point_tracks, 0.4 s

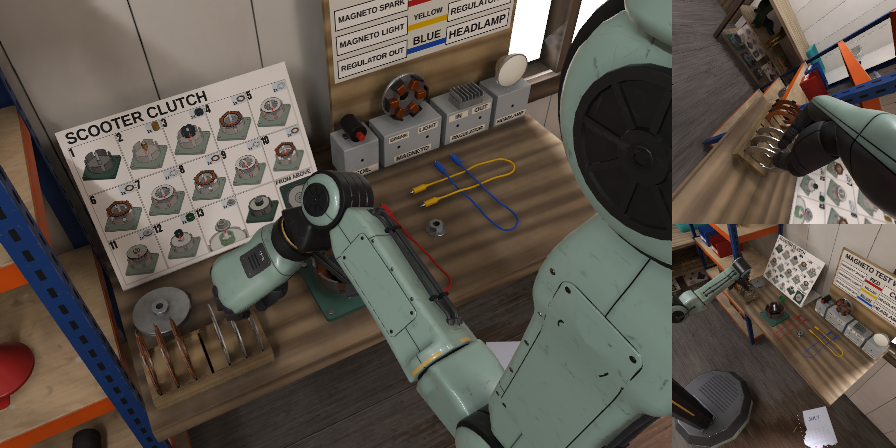R -125 125 898, -10 41 90, -90 35 -26, 1, tips 19 42 149, 21 70 150, 8 53 90, -14 49 79. Camera 856, -6 -69 -72
0: (249.5, 280.1, 0.790)
1: (258.0, 303.6, 0.901)
2: (244.9, 309.0, 0.896)
3: (0.019, 0.042, 0.149)
4: (0.021, 0.070, 0.150)
5: (0.008, 0.053, 0.090)
6: (-0.014, 0.049, 0.079)

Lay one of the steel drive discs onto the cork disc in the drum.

0: (249.2, 281.5, 0.791)
1: (257.8, 304.6, 0.902)
2: (244.6, 310.0, 0.897)
3: (0.020, 0.042, 0.149)
4: (0.021, 0.071, 0.150)
